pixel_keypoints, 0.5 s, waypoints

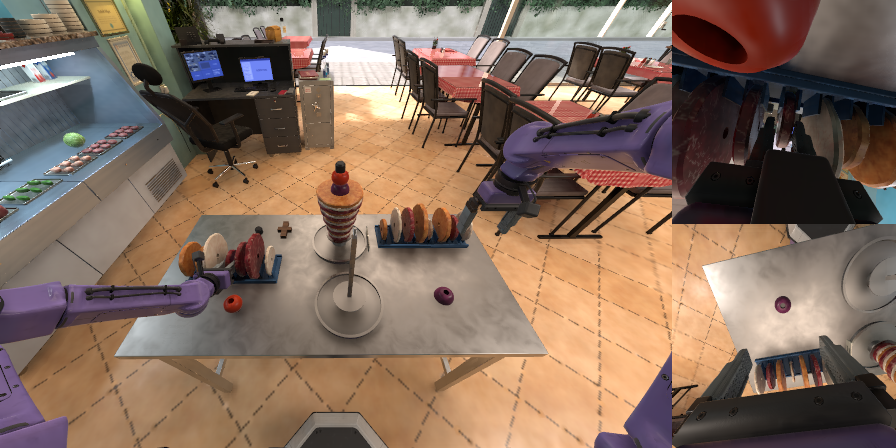R 369 8 563, 0 71 70, -100 0 0, 94. L -371 144 775, -1 -22 97, -100 1 -1, 27. Base. Head 0 45. Camera 718, 0 -71 -70

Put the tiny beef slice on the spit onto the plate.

R670445500 L374585500387561500398560500 B500500500
